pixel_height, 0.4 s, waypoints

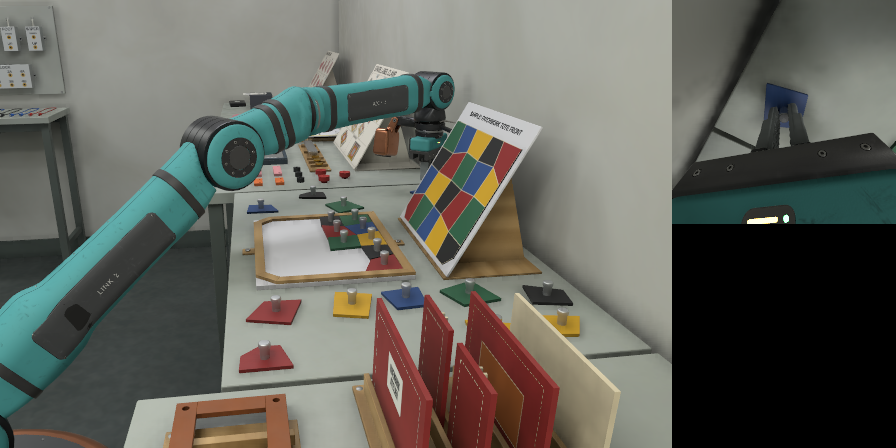R 215 363 1386, 0 100 0, -54 0 -84, 13. Camera 383, 0 31 95, 100 1 0

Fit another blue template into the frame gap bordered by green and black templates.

R423173051501500500487
